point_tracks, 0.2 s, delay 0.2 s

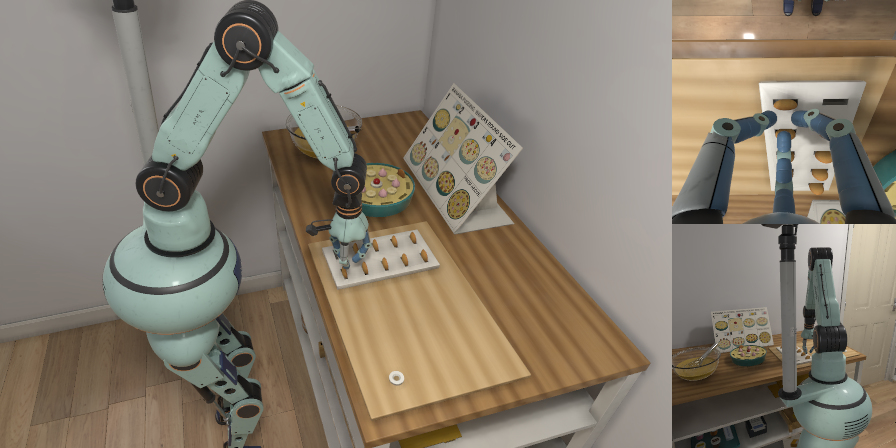R 31 87 1222, 1 77 64, 25 -62 75, 20, tips 0 -18 147, 16 9 147, -16 9 147. Base. Camera 921, 0 -77 -63
0: (347.8, 220.6, 1.145)
1: (345.4, 263.4, 1.207)
2: (349.1, 252.6, 1.237)
3: (0.000, -0.018, 0.147)
4: (0.016, 0.009, 0.147)
5: (-0.016, 0.009, 0.147)
base: (0.000, 0.000, 0.000)

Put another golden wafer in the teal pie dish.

0: (343.1, 228.3, 1.160)
1: (340.6, 271.1, 1.219)
2: (345.0, 258.4, 1.254)
3: (0.000, -0.022, 0.147)
4: (0.019, 0.011, 0.147)
5: (-0.019, 0.011, 0.147)
